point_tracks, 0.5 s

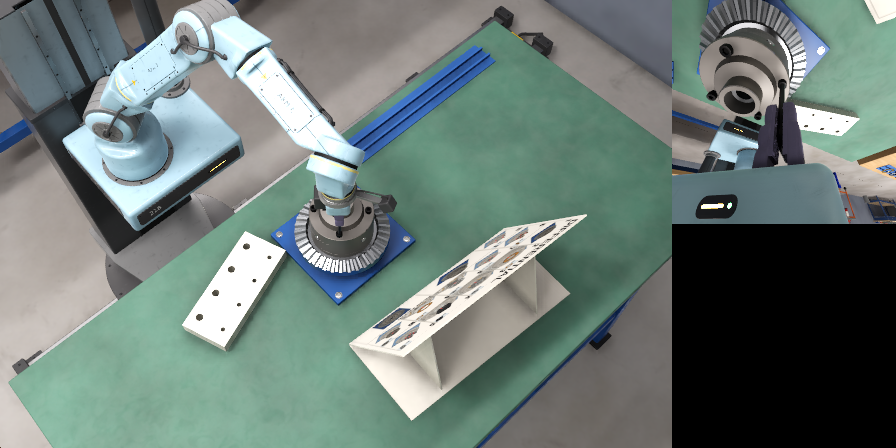R 7 -11 1456, 4 49 87, -2 87 -49, 5. Base. Camera 1453, -4 -49 -87
0: (336.3, 183.0, 1.351)
1: (338.6, 211.4, 1.462)
2: (338.4, 223.0, 1.449)
base: (0.000, 0.000, 0.000)

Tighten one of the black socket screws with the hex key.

0: (337.5, 181.8, 1.353)
1: (335.5, 213.7, 1.461)
2: (344.2, 218.7, 1.454)
